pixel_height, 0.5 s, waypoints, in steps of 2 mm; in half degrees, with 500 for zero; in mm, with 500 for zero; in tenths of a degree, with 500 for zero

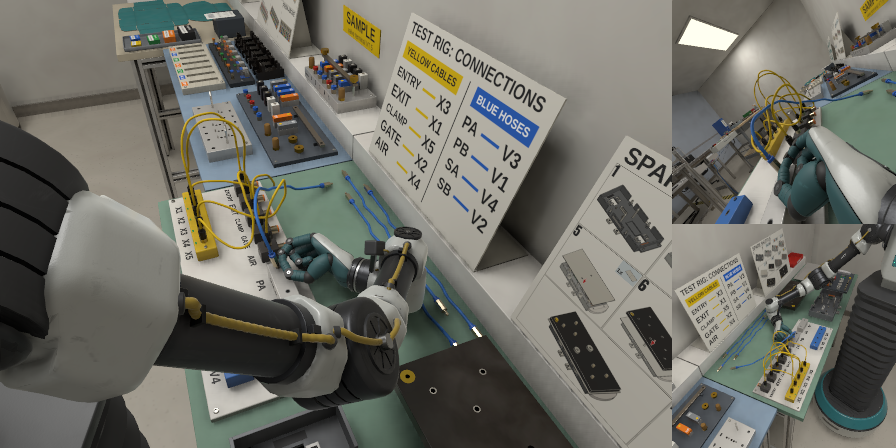R -104 582 585, -95 24 -17, -21 -16 96, 0, tips 19 42 105, 20 50 107, 7 45 62, -10 43 56, -22 42 51. Base. Camera 1480, 0 64 77, 100 0 0

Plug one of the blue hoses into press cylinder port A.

R277265449500500500501t502519483i505483483m500499501r500500500l500500500 B500500500
